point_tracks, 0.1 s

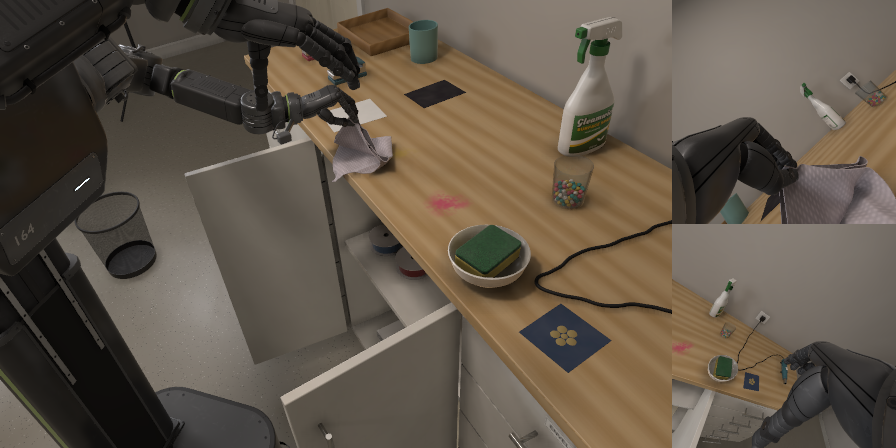R -33 -144 582, 30 72 63, 95 -28 -12, 81, tips 13 -10 103, 18 89 104, 3 90 105, -11 90 102, -24 88 86. L 39 -224 1162, 78 36 50, -59 70 41, 0, tips 13 -28 104, 18 -37 104, 3 -38 105, -11 -38 102, -23 -40 91. Camera 1562, -13 -76 -64
0: (260.9, -27.2, 0.507)
1: (259.6, 101.6, 0.589)
2: (349.4, 71.8, 0.576)
3: (0.013, -0.010, 0.103)
4: (0.018, 0.089, 0.104)
5: (0.003, 0.090, 0.105)
6: (-0.011, 0.090, 0.102)
7: (-0.024, 0.088, 0.086)
10: (307.4, 89.1, 1.101)
11: (350.6, 120.4, 1.166)
12: (356.3, 113.0, 1.158)
13: (0.013, -0.028, 0.104)
14: (0.018, -0.037, 0.104)
15: (0.003, -0.038, 0.105)
16: (-0.011, -0.038, 0.102)
17: (-0.023, -0.040, 0.091)

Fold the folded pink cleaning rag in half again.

0: (260.4, -27.4, 0.507)
1: (259.2, 101.6, 0.588)
2: (349.0, 71.7, 0.576)
10: (296.0, 102.8, 1.109)
11: (341.7, 130.6, 1.171)
12: (346.8, 123.1, 1.162)
13: (0.014, -0.035, 0.102)
14: (0.017, -0.034, 0.102)
15: (0.003, -0.035, 0.104)
17: (-0.023, -0.041, 0.091)
